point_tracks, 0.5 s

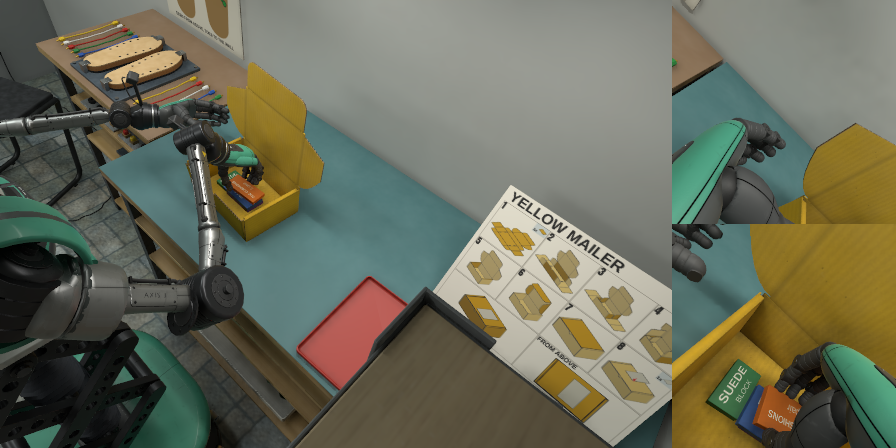R -241 -108 1077, -8 65 75, 66 -53 53, 37, tips 14 18 125, 22 70 125, 4 72 126, -12 71 121, -28 66 109. L -312 -266 1120, 92 38 -7, -31 60 -74, 88, tips 15 5 124, 21 -99 125, 4 -98 126, -13 -99 122, -28 -99 105. Base. Camera 826, 10 -64 -76
0: (233.2, 140.8, 0.987)
1: (228.5, 184.9, 1.062)
2: (246.6, 173.9, 1.092)
3: (0.014, 0.018, 0.125)
4: (0.022, 0.070, 0.125)
5: (0.004, 0.072, 0.126)
6: (-0.012, 0.071, 0.121)
7: (-0.028, 0.066, 0.109)
10: (171.9, 102.5, 1.128)
11: (202.3, 128.8, 1.080)
12: (224.0, 110.9, 1.160)
13: (0.015, 0.005, 0.124)
14: (0.021, -0.099, 0.125)
15: (0.004, -0.098, 0.126)
16: (-0.013, -0.099, 0.122)
17: (-0.028, -0.099, 0.105)
base: (0.000, 0.000, 0.000)

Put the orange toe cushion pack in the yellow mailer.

0: (233.2, 144.2, 0.992)
1: (230.9, 186.2, 1.072)
2: (244.2, 178.0, 1.094)
3: (0.016, 0.031, 0.123)
4: (0.021, 0.062, 0.124)
5: (0.004, 0.067, 0.125)
6: (-0.012, 0.070, 0.121)
7: (-0.028, 0.067, 0.109)
10: (171.8, 102.6, 1.128)
11: (202.3, 128.8, 1.079)
12: (224.0, 110.9, 1.159)
13: (0.015, 0.004, 0.125)
